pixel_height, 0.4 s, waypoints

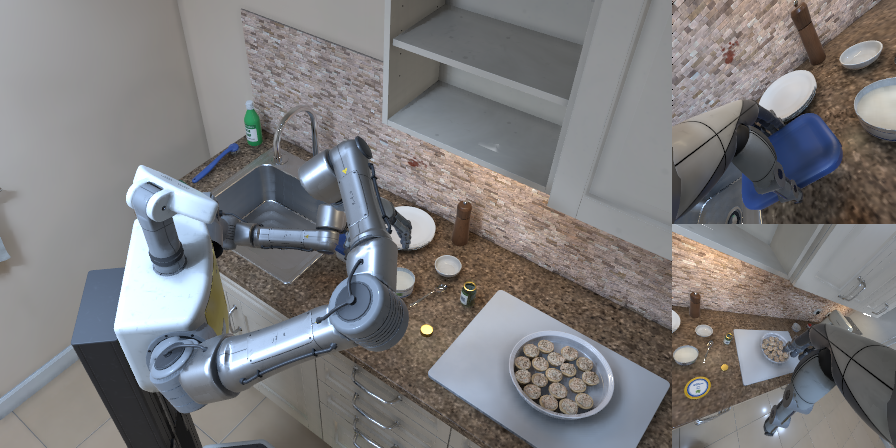R 54 990 974, 0 100 0, 100 0 10, 104, tips 9 -10 133, 25 112 135, 7 113 135, -11 113 131. L 27 1460 1401, 1 100 1, -65 1 -76, 91, tips 10 3 134, 25 -104 136, 7 -105 135, -11 -106 131. Camera 1527, -2 70 72, 100 3 0

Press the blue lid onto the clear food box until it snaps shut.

R374238537500500500500 L358250049500500500485t502454497i498525501m500514500r499507501
